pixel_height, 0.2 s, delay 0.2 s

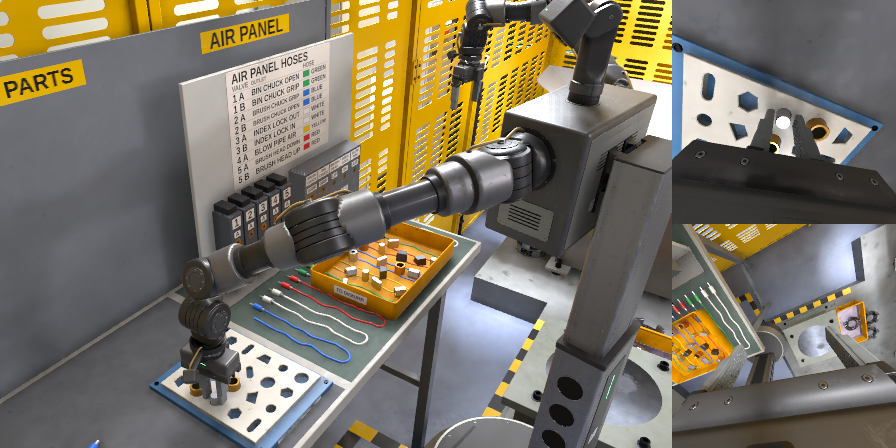R 427 569 1791, 0 100 0, 70 0 71, 110. L -231 892 836, 0 100 0, -91 0 42, 27. Base. Camera 936, 1 50 87, 100 -2 0

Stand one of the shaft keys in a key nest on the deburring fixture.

R464101366 L229361095500496500500 B500500500
